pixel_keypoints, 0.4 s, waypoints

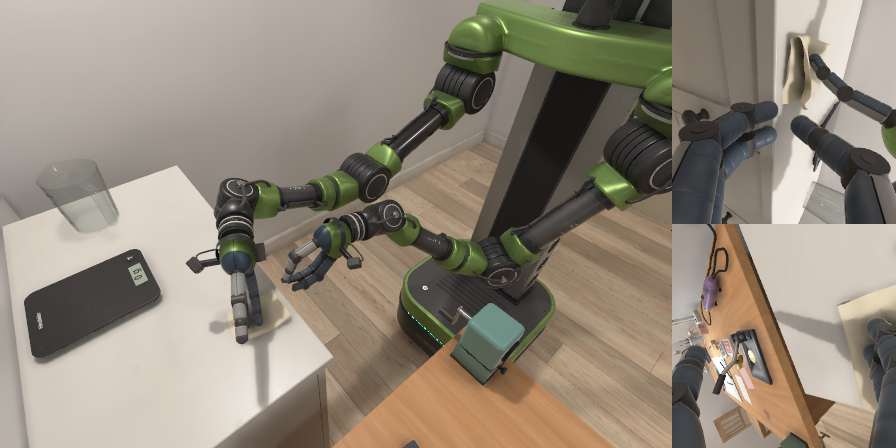R -147 169 577, 17 98 -11, -13 13 98, 126, tips 0 -75 146, 12 74 147, -12 74 147. L -89 111 704, -72 69 -1, -42 -45 -79, 10, tips 0 14 146, 12 -13 147, -12 -13 146. Camera 1366, -1 -73 -68

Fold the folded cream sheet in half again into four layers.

R402545504405662503416642503t500500500i500502499m500503499 L485513397441584428455587436t500500500i500500500m500500500
